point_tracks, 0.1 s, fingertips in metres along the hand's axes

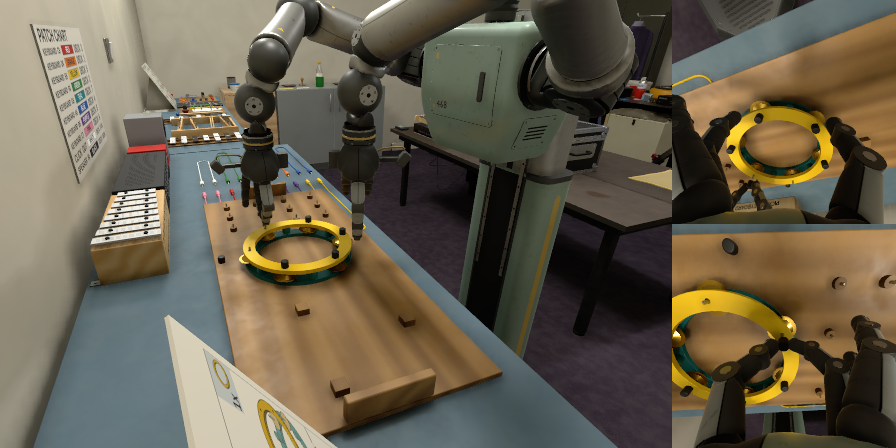R -155 -21 841, -1 89 46, -40 -42 81, 9, tips 0 -15 145, 23 80 144, 0 12 146, -23 80 144. L 41 -15 765, 1 89 46, -4 46 -89, 100, tips 0 60 145, 23 -103 129, 0 -58 147, -23 -102 129. Base. Camera 1239, 0 -90 -43
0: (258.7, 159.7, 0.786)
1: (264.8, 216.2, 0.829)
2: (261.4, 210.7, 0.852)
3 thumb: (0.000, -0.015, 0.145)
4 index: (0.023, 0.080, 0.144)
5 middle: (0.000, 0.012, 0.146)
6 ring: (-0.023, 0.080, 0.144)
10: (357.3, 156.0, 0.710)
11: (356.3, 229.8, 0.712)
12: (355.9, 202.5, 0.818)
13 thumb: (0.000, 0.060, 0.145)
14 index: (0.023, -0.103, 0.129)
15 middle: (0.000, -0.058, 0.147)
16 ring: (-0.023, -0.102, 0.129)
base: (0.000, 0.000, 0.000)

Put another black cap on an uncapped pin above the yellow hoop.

0: (258.4, 159.9, 0.784)
1: (263.9, 215.6, 0.831)
2: (261.6, 211.8, 0.847)
3 thumb: (0.000, -0.009, 0.143)
5 middle: (0.000, 0.005, 0.143)
10: (357.3, 156.0, 0.710)
11: (356.3, 229.9, 0.712)
12: (355.8, 202.4, 0.819)
14 index: (0.023, -0.102, 0.130)
16 ring: (-0.023, -0.102, 0.130)
